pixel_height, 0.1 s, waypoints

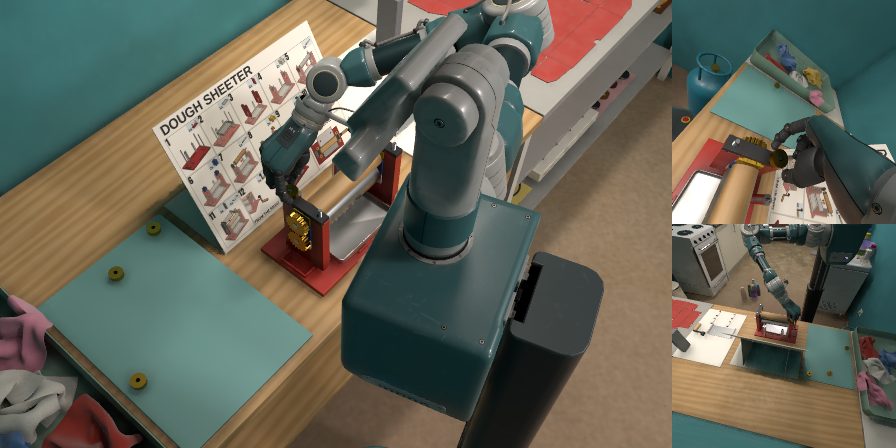R -81 1027 858, 0 100 0, -77 0 -63, 7, tips -3 32 124, 33 63 125, 7 44 73, -10 42 65, -21 40 59. Base. Camera 1220, 0 80 60, 100 0 0

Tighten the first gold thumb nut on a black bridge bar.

R289188193500500499493t510508500i493490498m500500499r500500500l500500500 B500499500
